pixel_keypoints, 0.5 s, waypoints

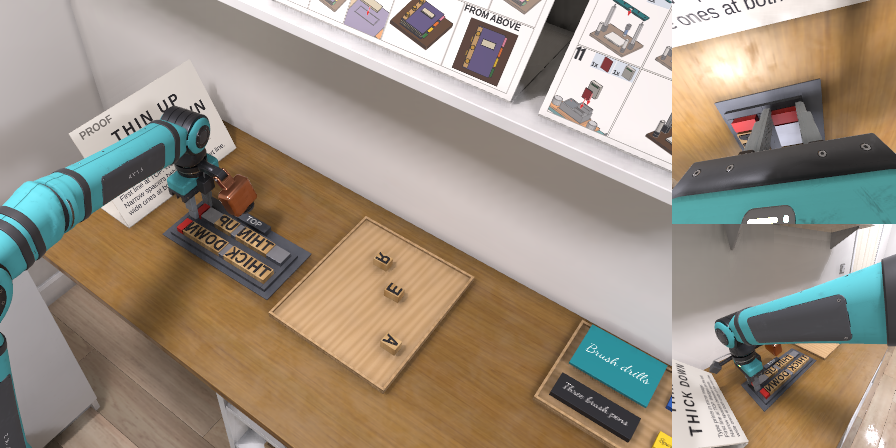R -303 -38 1516, 0 66 75, 59 -60 54, 33. Base. Camera 1137, 1 -67 -75

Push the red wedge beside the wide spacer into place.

R356416500361478505368469494 B500500500
